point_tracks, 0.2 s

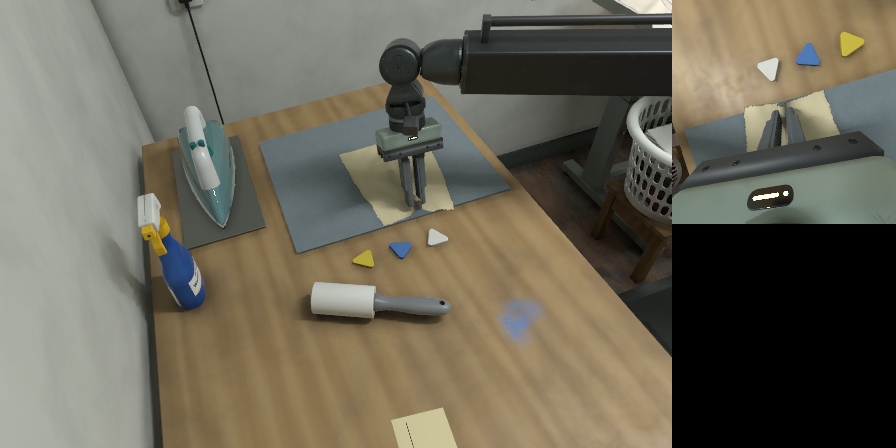R 152 -50 958, 17 86 49, -96 25 -10, 11. Camera 709, -10 -68 -73
0: (407.9, 137.9, 0.899)
1: (421.7, 194.8, 0.959)
2: (406.3, 198.7, 0.956)

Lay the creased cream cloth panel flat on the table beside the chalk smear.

0: (411.8, 133.1, 0.898)
1: (427.9, 192.5, 0.946)
2: (415.4, 196.3, 0.942)
